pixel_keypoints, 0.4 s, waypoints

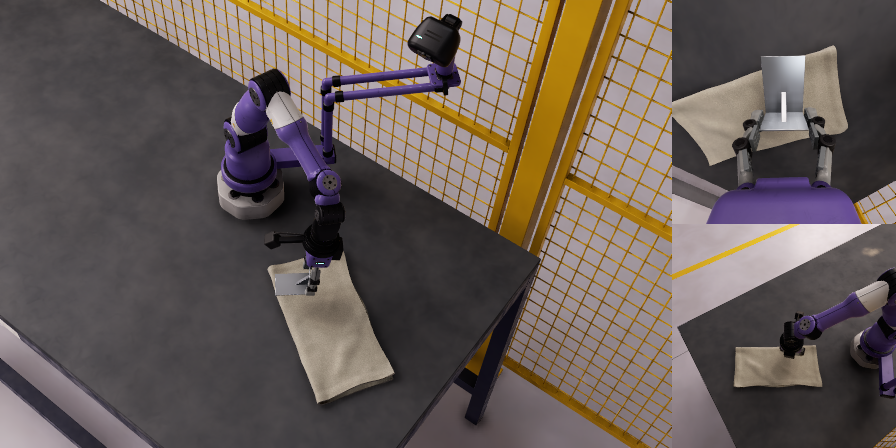R -52 104 1716, -20 59 78, -9 -81 58, 49. Camera 1537, 2 -60 -80

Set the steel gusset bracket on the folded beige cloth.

R516567509507638509500600506
